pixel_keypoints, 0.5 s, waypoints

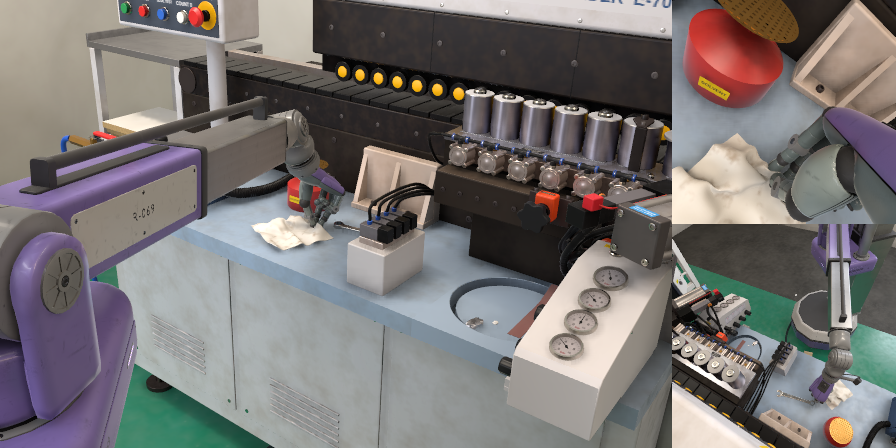R -43 -4 1500, -12 94 32, 75 -12 65, 0, tips 16 45 119, 24 57 122, 6 54 122, -8 28 64, -17 31 57. Camera 669, 2 -91 -41

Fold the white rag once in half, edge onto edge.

R475403487470487493477485492t501510496i498491497m500494497r500500499l501499501
